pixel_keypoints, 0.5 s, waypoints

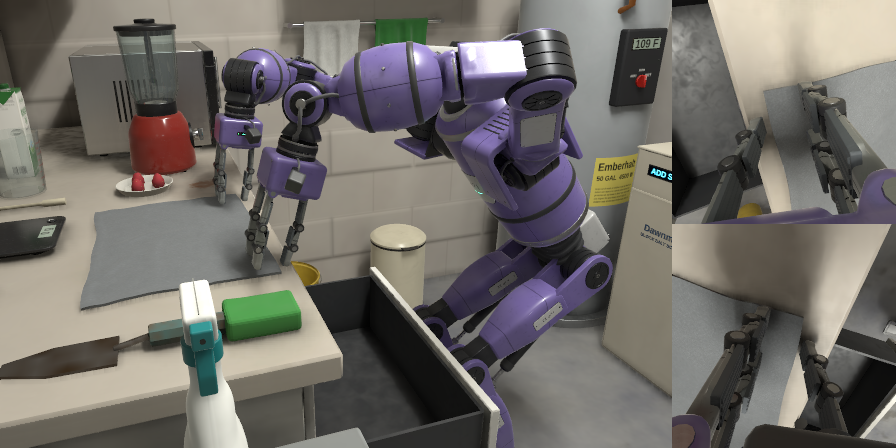R -229 -74 1211, -14 94 32, 93 2 37, 42. L -107 45 903, -26 93 27, -90 -14 -41, 43. Camera 1327, -2 -93 -38

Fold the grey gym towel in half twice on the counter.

R395374498383453502399454494 L445444498417544504437548491
